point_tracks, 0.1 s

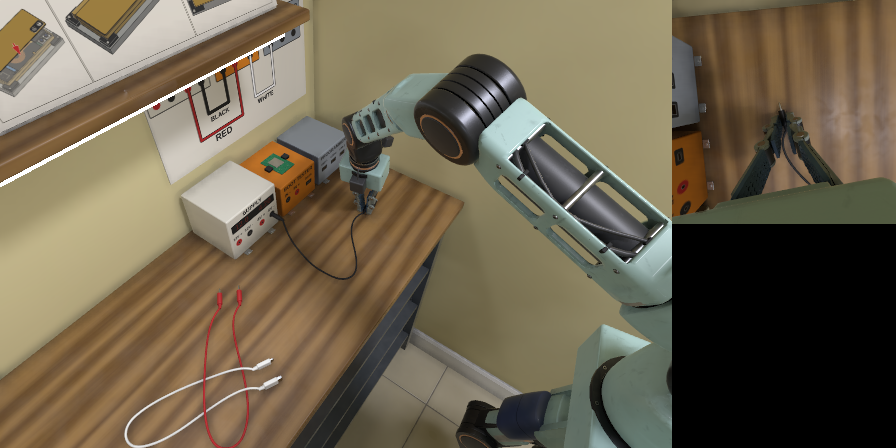R 73 -47 1041, 7 48 87, 92 30 -25, 10. Camera 761, 2 -67 -74
0: (364.0, 176.0, 0.937)
1: (359.0, 202.5, 1.045)
2: (370.2, 206.0, 1.038)

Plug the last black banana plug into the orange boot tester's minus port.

0: (364.2, 174.0, 0.931)
1: (361.0, 201.3, 1.039)
2: (368.7, 203.7, 1.034)
